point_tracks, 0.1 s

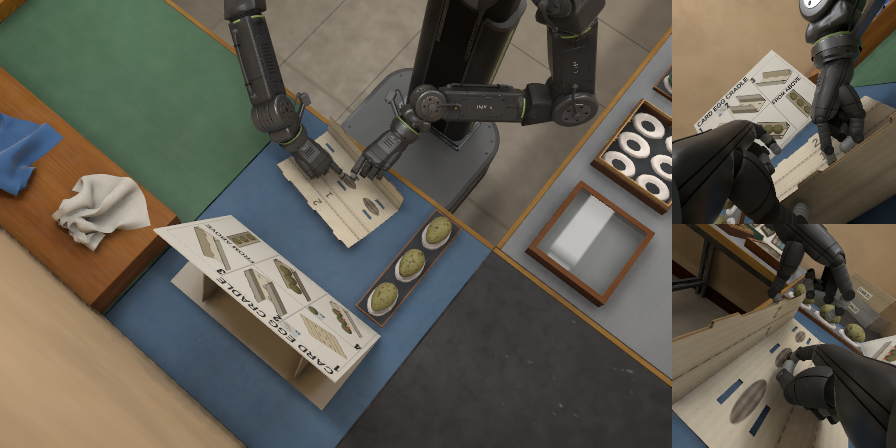R -30 -128 1530, 10 25 96, 73 64 -24, 0, tips 28 66 79, 24 92 102, 5 34 54, -8 32 49, -18 31 46. L 61 -111 1462, -32 57 76, 64 -46 62, 40, tips 13 -3 97, 13 -75 97, 5 -36 63, -9 -34 55, -18 -33 50. Base. Camera 1419, 1 -31 -95
0: (314.5, 147.3, 1.415)
1: (318.4, 163.5, 1.533)
2: (324.8, 168.9, 1.528)
3: (0.028, 0.066, 0.079)
4: (0.024, 0.092, 0.102)
5: (0.005, 0.034, 0.054)
6: (-0.008, 0.032, 0.049)
7: (-0.018, 0.031, 0.046)
10: (384.2, 134.3, 1.372)
11: (371.8, 166.1, 1.481)
12: (354.7, 177.4, 1.444)
13: (0.013, -0.003, 0.097)
14: (0.013, -0.075, 0.097)
15: (0.005, -0.036, 0.063)
16: (-0.009, -0.034, 0.055)
17: (-0.018, -0.033, 0.050)
base: (0.000, 0.000, 0.000)

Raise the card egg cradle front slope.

0: (315.2, 148.0, 1.418)
1: (318.3, 163.5, 1.537)
2: (324.8, 169.0, 1.532)
4: (0.024, 0.087, 0.104)
5: (0.005, 0.033, 0.054)
7: (-0.018, 0.032, 0.045)
10: (388.7, 127.9, 1.359)
11: (375.6, 160.6, 1.468)
12: (359.0, 171.5, 1.432)
13: (0.014, -0.005, 0.097)
14: (0.012, -0.074, 0.097)
15: (0.005, -0.037, 0.063)
17: (-0.017, -0.033, 0.050)
